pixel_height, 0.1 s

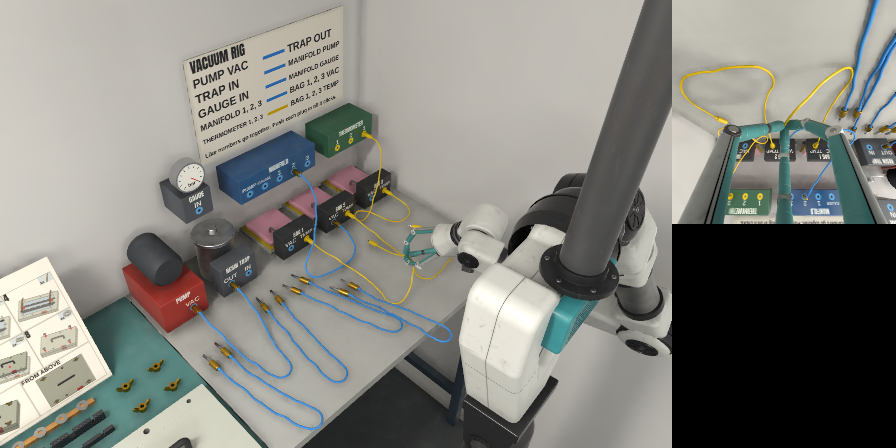R 186 1026 1101, -46 74 49, -88 -33 -33, 0, tips 0 -5 200, 6 4 201, -4 3 201. Base. Camera 1101, 0 64 77, 100 0 0

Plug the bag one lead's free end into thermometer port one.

R410259059500500500500t500507498i492494497m508495496
